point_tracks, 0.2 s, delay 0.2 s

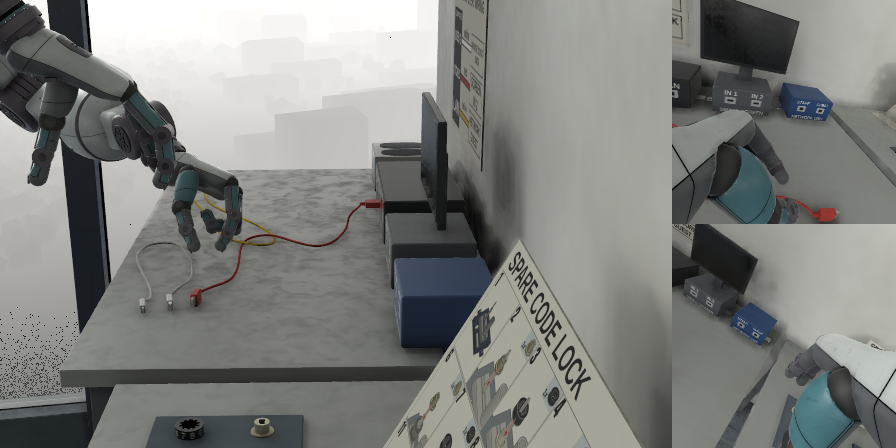R -273 -62 1129, 1 95 31, 100 -2 2, 119, tips 21 -14 152, 30 130 154, 6 130 155. L -199 26 1511, 3 88 -47, -100 2 -3, 9, tips 21 -37 153, 23 -79 155, 9 -55 93. Base. Camera 556, -1 -95 -31
0: (90.2, 65.9, 1.093)
1: (38.8, 170.6, 1.128)
2: (159.3, 168.7, 1.131)
3: (0.021, -0.014, 0.152)
4: (0.030, 0.130, 0.154)
5: (0.006, 0.130, 0.155)
10: (209.2, 173.2, 1.568)
11: (197.3, 239.7, 1.511)
12: (216.1, 239.4, 1.512)
13: (0.021, -0.037, 0.153)
14: (0.023, -0.079, 0.155)
15: (0.009, -0.055, 0.093)
base: (0.000, 0.000, 0.000)

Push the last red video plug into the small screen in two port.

0: (90.4, 66.1, 1.093)
1: (38.9, 170.7, 1.128)
2: (159.4, 168.8, 1.131)
3: (0.021, -0.013, 0.152)
10: (209.2, 176.5, 1.569)
11: (197.3, 243.0, 1.511)
12: (216.3, 242.6, 1.512)
